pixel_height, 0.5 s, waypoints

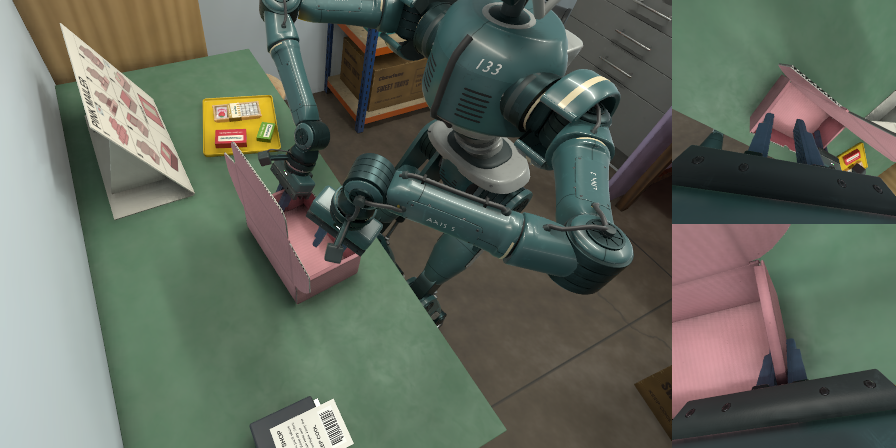R -85 797 664, -37 90 -23, -54 0 84, 9. L 30 623 434, -23 96 14, -82 -26 50, 28. Base. Camera 823, 6 79 61, 100 -7 0

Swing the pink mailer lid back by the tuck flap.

R277208022500501499491 L323243226532477493501 B500500500
